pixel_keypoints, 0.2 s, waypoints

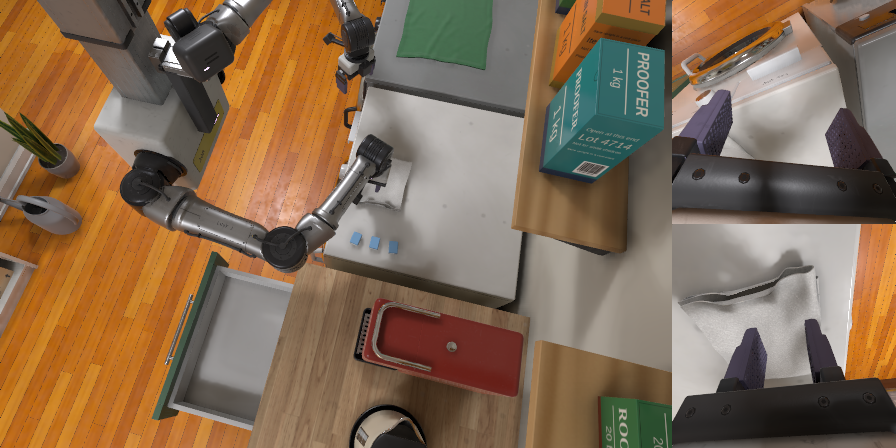R 97 -119 1231, 0 34 94, -96 -26 9, 40. L 57 -440 1286, 0 33 94, 76 -62 22, 94. Base. Camera 2036, 0 -33 -94

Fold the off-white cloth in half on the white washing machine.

R538393512545427511524420511 L520239500 B500500500
